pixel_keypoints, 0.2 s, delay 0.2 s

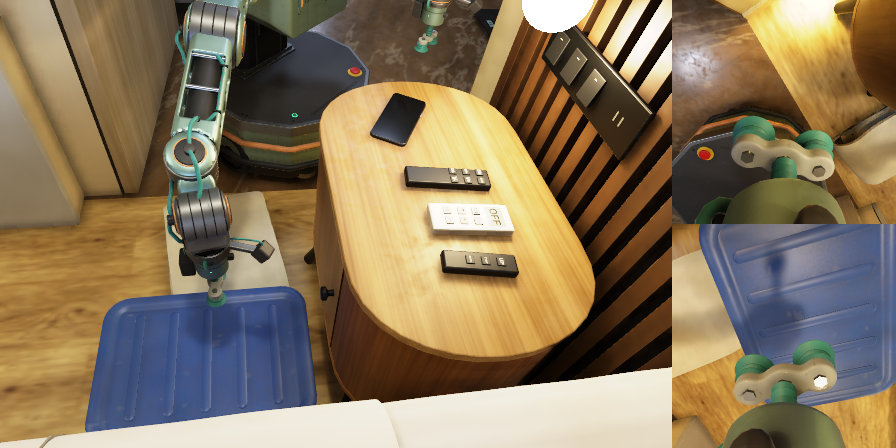R -205 108 818, -9 64 77, 15 77 -62, 40. L 218 -434 1157, -9 64 77, -59 59 -55, 40. Camera 1126, 9 -64 -77

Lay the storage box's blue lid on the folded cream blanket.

R375552541 L597185528
